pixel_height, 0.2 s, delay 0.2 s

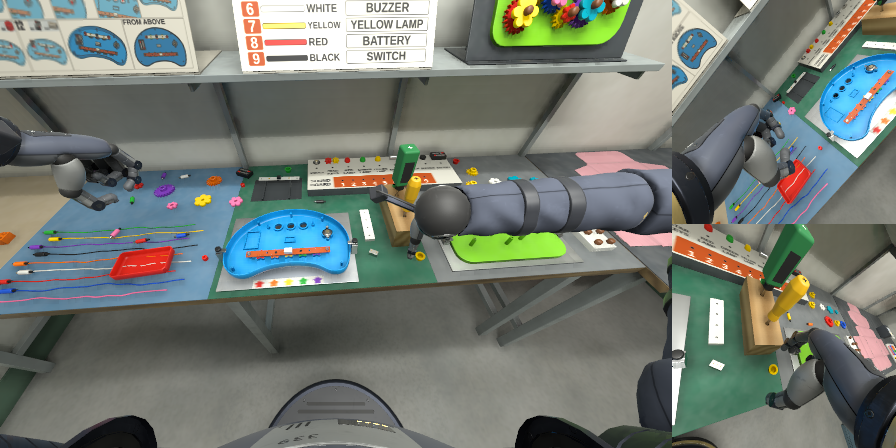R 188 427 325, 0 100 1, 51 -1 86, 76, tips 15 3 124, 23 91 125, 6 96 125, -10 40 66, -21 39 60. L -360 266 293, 0 100 0, -25 0 -97, 7, tips 17 -31 106, 18 -63 108, 7 -43 74, -10 -41 66, -22 -39 59. Base. Head 0 49. Camera 534, 0 75 66, 100 0 0

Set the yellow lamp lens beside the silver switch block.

R419249070500519500465t500519500i500481500m500481500r500500500l500500500 L123197268500500500501t500500500i500500501m500500499r500500500l500500499 B500500500 E500499
